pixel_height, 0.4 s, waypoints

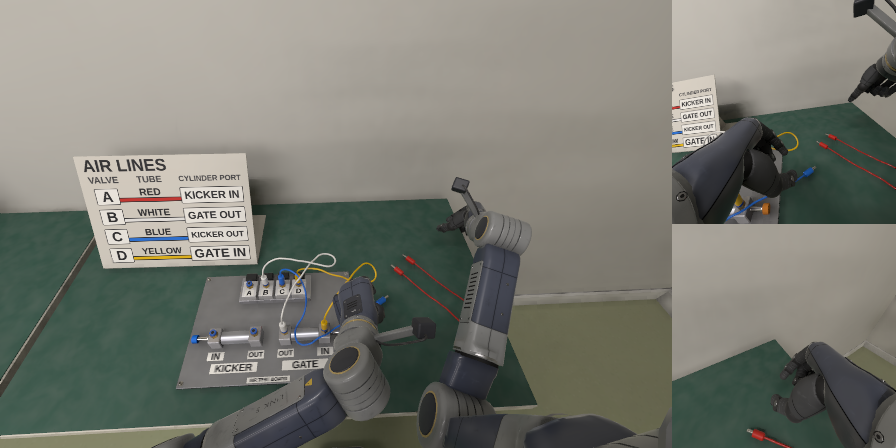R 272 544 502, -39 82 42, 73 0 68, 14, tips 15 26 124, 15 67 126, 6 44 74, -10 40 66, -21 39 59. L 80 551 297, 38 84 38, 34 26 -91, 13, tips 15 -27 124, 15 -67 125, 6 -43 74, -10 -40 66, -21 -39 59. Base. Camera 695, 0 74 68, 100 0 0

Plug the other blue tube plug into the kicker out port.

R446222151500500500501t500500500i500500500m500499499l500500500 L388299077484472473499t500500500i501500500m500500500r500500500l500500499 B500500500
